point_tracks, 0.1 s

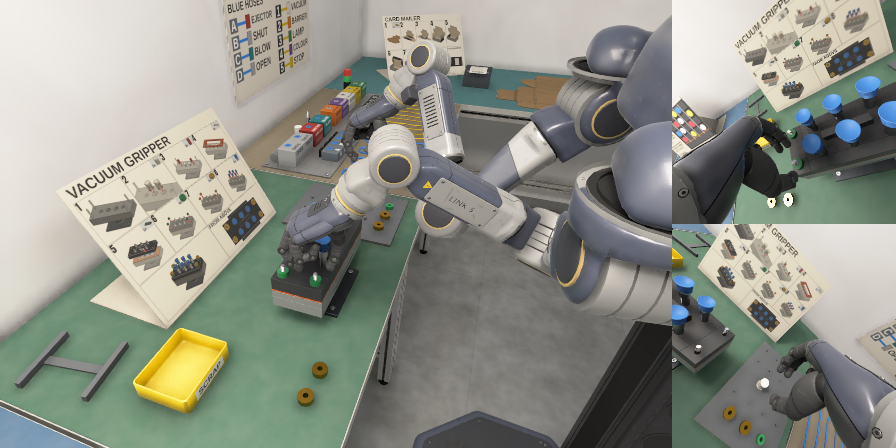R 66 -154 948, -1 82 57, -98 -12 16, 32, tips 15 23 124, 24 70 125, 7 70 126, -10 40 66, -21 39 60. L -35 63 701, 0 82 57, 99 7 -11, 36, tips 15 -22 124, 24 -72 125, 6 -72 125, -10 -40 66, -22 -39 59. Base. Camera 1411, 0 -82 -57
0: (367.0, 102.2, 0.879)
1: (375.8, 155.8, 0.944)
2: (352.7, 153.5, 0.952)
3: (0.015, 0.023, 0.124)
4: (0.024, 0.070, 0.125)
5: (0.007, 0.070, 0.126)
6: (-0.010, 0.040, 0.066)
7: (-0.021, 0.039, 0.060)
10: (311.7, 199.4, 0.632)
11: (330.6, 262.3, 0.698)
12: (297.7, 259.5, 0.704)
13: (0.015, -0.022, 0.124)
14: (0.024, -0.072, 0.125)
15: (0.006, -0.072, 0.125)
16: (-0.010, -0.040, 0.066)
17: (-0.022, -0.039, 0.059)
base: (0.000, 0.000, 0.000)

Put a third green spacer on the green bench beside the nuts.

0: (367.0, 102.3, 0.879)
1: (375.7, 155.8, 0.944)
2: (352.7, 153.5, 0.952)
3: (0.015, 0.024, 0.124)
5: (0.007, 0.071, 0.126)
6: (-0.010, 0.040, 0.065)
10: (312.2, 205.8, 0.639)
11: (328.1, 267.3, 0.705)
12: (300.9, 264.9, 0.710)
13: (0.016, -0.030, 0.123)
14: (0.023, -0.068, 0.125)
15: (0.006, -0.068, 0.124)
16: (-0.010, -0.040, 0.065)
17: (-0.021, -0.039, 0.058)
